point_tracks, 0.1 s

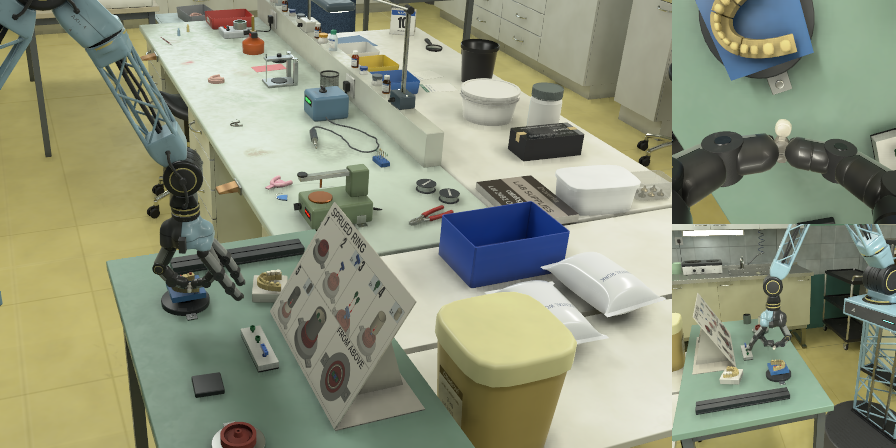R -320 136 1894, -2 88 48, 100 3 0, 4, tips 0 -16 158, 30 105 171, 0 11 160, -30 108 170. Camera 1974, 3 -88 -47
0: (186.4, 237.5, 1.837)
1: (184.2, 284.9, 1.894)
2: (195.0, 285.2, 1.894)
3: (0.000, -0.016, 0.158)
4: (0.030, 0.105, 0.171)
5: (0.000, 0.011, 0.160)
6: (-0.030, 0.108, 0.170)

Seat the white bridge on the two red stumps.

0: (184.4, 230.7, 1.863)
1: (183.6, 277.2, 1.922)
2: (191.8, 278.7, 1.917)
3: (0.000, -0.013, 0.157)
5: (0.000, 0.007, 0.158)
6: (-0.030, 0.113, 0.166)
